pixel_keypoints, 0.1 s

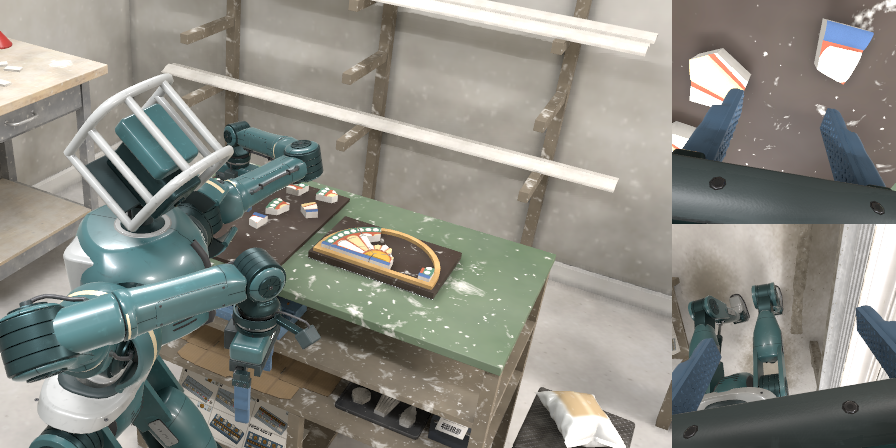R -125 251 1207, -8 86 50, -20 48 -86, 110. L -274 -57 2181, -8 86 50, 91 27 -33, 63. Base. Camera 1965, 8 -86 -50

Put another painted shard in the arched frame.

R420649500429703500405785500 L386405507399469507373457507 B500500500
